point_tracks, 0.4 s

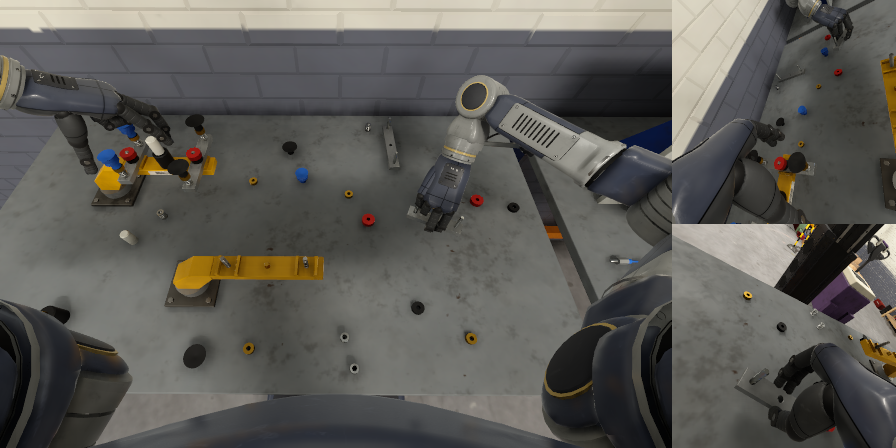R 212 -11 613, 0 50 87, -43 78 -45, 21, tips 15 28 124, 24 64 125, 6 65 125, -10 42 57, -22 41 51. L -333 -117 464, 0 50 87, -82 50 -29, 96, tips 15 12 123, 23 -106 124, 6 -106 125, -10 -40 66, -21 -39 60. Base. Head 0 60. Camera 588, 0 -50 -87
0: (455.7, 182.7, 0.509)
1: (437.7, 210.3, 0.622)
2: (432.5, 225.3, 0.604)
3: (0.015, 0.028, 0.124)
4: (0.024, 0.064, 0.125)
5: (0.006, 0.065, 0.125)
6: (-0.010, 0.042, 0.057)
7: (-0.022, 0.041, 0.051)
10: (68.2, 81.2, 0.360)
11: (89.7, 166.1, 0.448)
12: (163.7, 135.3, 0.481)
13: (0.015, 0.012, 0.123)
14: (0.023, -0.106, 0.124)
15: (0.006, -0.106, 0.125)
16: (-0.010, -0.040, 0.066)
17: (-0.021, -0.039, 0.060)
base: (0.000, 0.000, 0.000)
head: (0.000, 1.048)

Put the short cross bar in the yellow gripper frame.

0: (458.0, 174.0, 0.485)
1: (438.4, 207.2, 0.595)
2: (434.2, 216.7, 0.584)
3: (0.016, 0.044, 0.120)
4: (0.022, 0.056, 0.123)
5: (0.006, 0.057, 0.122)
6: (-0.011, 0.043, 0.055)
7: (-0.021, 0.041, 0.051)
10: (68.3, 81.2, 0.360)
11: (89.7, 166.1, 0.447)
12: (163.7, 135.3, 0.481)
17: (-0.021, -0.038, 0.060)
